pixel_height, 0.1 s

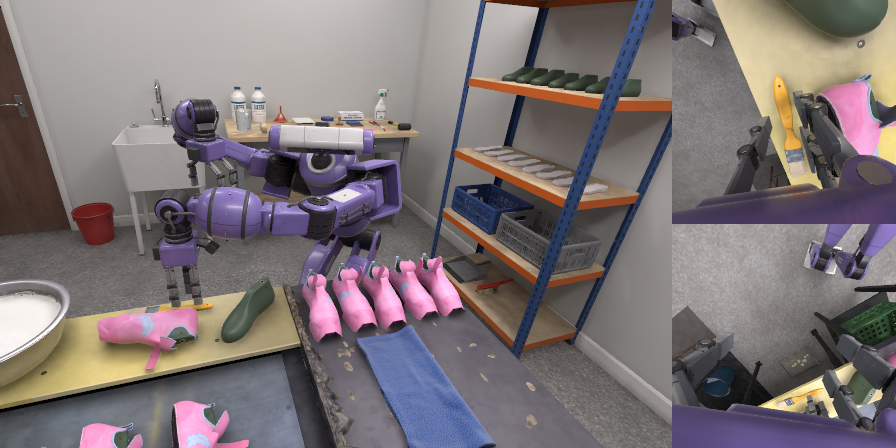R -389 448 1101, 0 100 0, 89 0 -45, 128. L -363 607 766, 0 100 -1, 23 -1 -97, 39. Camera 663, 2 45 89, 100 -5 0

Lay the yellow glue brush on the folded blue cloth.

R210189214500500500500 L192297036502501499500
